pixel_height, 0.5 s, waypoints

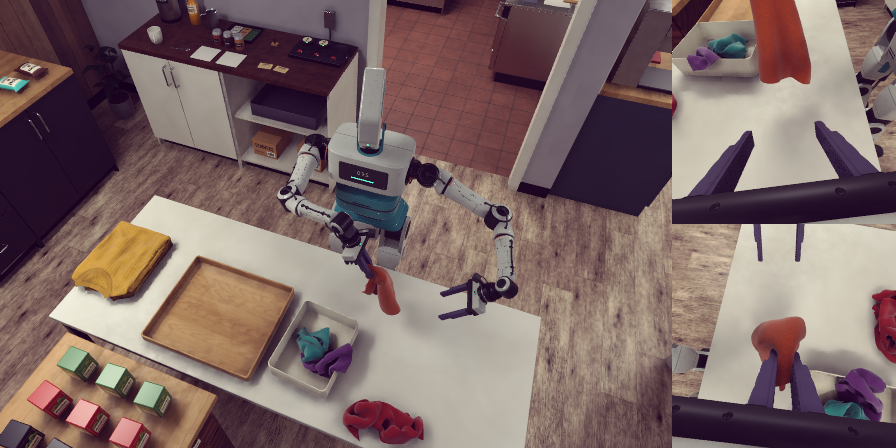R 119 1424 951, 41 90 -16, -37 0 -93, 17. L 398 1553 886, -69 71 14, 20 0 98, 90. Base. Camera 1721, 0 77 64, 100 1 0

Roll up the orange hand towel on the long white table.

R370271297500499500493 L442304168500500500500 B500500500
